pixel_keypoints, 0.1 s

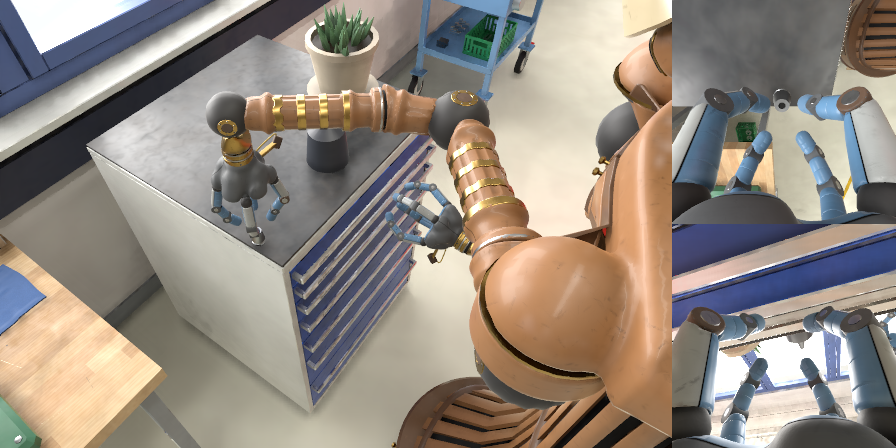R 175 -57 1305, -80 -52 30, -23 -19 -95, 71, tips 0 -45 179, 45 0 179, 0 45 179, -45 0 179. L -185 -16 1090, 3 64 77, 99 -14 8, 54, tips 0 37 179, 37 0 178, 0 -37 178, -37 0 178. Camera 1466, -3 -64 -77

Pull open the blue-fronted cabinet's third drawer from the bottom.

R605509532569482535565472532t500500500i500500500m500500500r500500500 L408434504433486503403493504t500496499i495500498m500505498r505500499
